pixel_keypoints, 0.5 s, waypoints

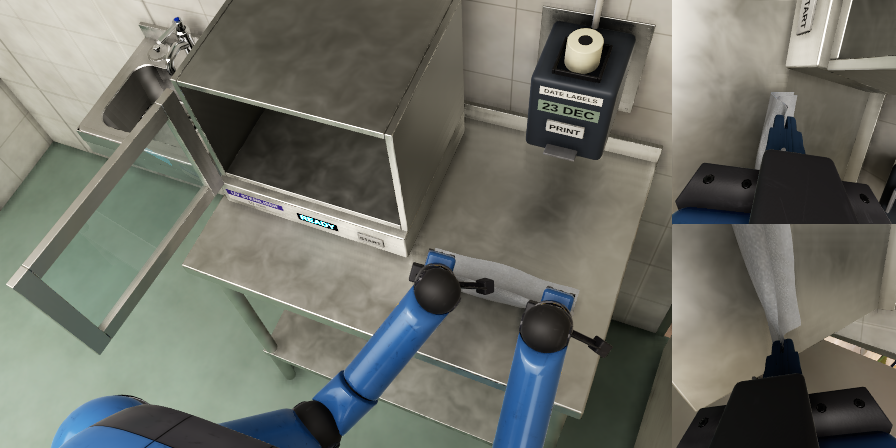R 404 159 1279, 37 -1 93, 26 -96 -11, 2. L 191 90 1364, 11 -9 99, 26 -96 -12, 2. Camera 1325, -17 -51 -84

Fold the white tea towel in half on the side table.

R695729509701709507704696507 L582666508584628506581648508
